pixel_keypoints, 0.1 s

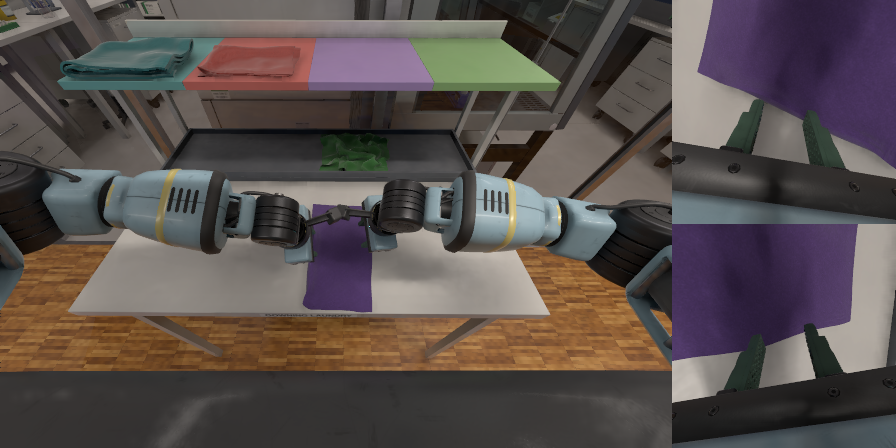R 71 24 591, -18 25 95, -11 -97 23, 43. L -60 46 579, 17 24 96, 11 96 -26, 44. Base. Head 0 52. Camera 1343, 0 -62 -78

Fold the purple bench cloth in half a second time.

R545500494527534497526501494 L457508518475539516474506511 B500500500 E500500
